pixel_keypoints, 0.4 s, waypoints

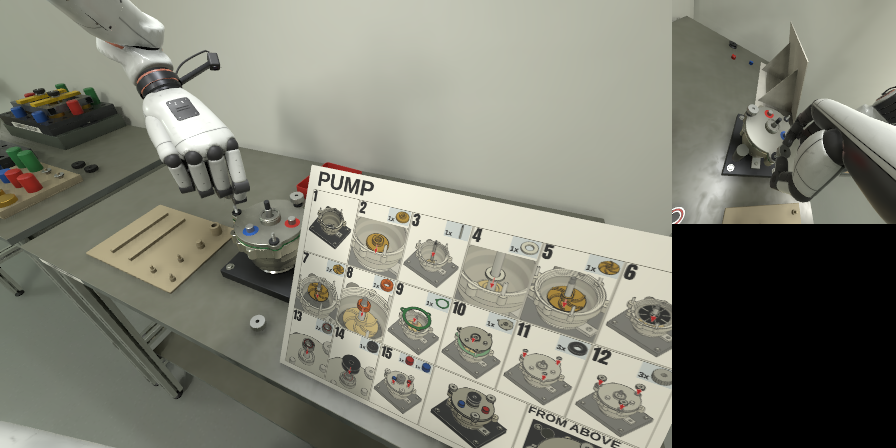R -193 -46 564, 9 79 60, 66 41 -63, 9, tips 25 44 154, 25 86 156, 9 64 89, -14 60 80, -31 60 73. Camera 1321, -5 -77 -63

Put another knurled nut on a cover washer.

R375377507394468499399474509t501510496i501490495m500500500r500500500l501500500
